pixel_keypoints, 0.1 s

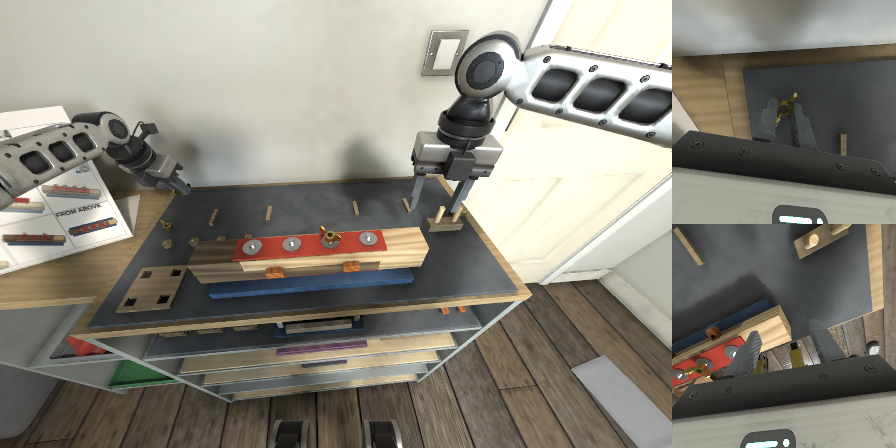R 179 -39 412, 0 71 71, 99 8 -8, 62. L -427 -97 617, 8 39 92, 98 15 -15, 17. Base. Head 0 45. Camera 423, 0 -71 -71

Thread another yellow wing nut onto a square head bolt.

R621372500 L307401490348444494341443489 B500500500
